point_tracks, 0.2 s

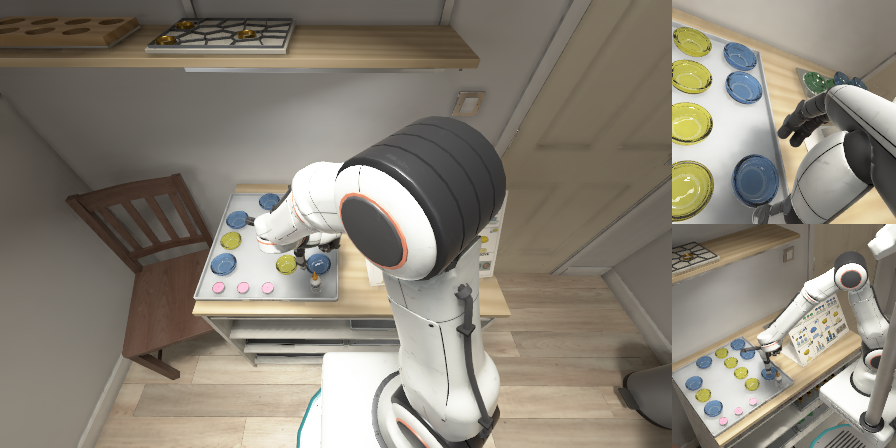R -66 85 851, 1 64 77, 56 -64 52, 96, tips 21 8 177, 34 125 178, 9 125 178, -14 57 94, -30 55 85. Base. Head 0 50. Camera 828, 0 -64 -77
0: (311.3, 226.2, 0.759)
1: (302.7, 263.3, 0.821)
2: (325.0, 237.8, 0.882)
3: (0.021, 0.008, 0.177)
4: (0.034, 0.125, 0.178)
5: (0.009, 0.125, 0.178)
6: (-0.014, 0.057, 0.094)
7: (-0.030, 0.055, 0.085)
base: (0.000, 0.000, 0.000)
head: (-0.001, 0.881)

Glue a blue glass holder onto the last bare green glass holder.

0: (313.4, 228.8, 0.774)
1: (303.9, 264.4, 0.838)
2: (326.9, 239.9, 0.897)
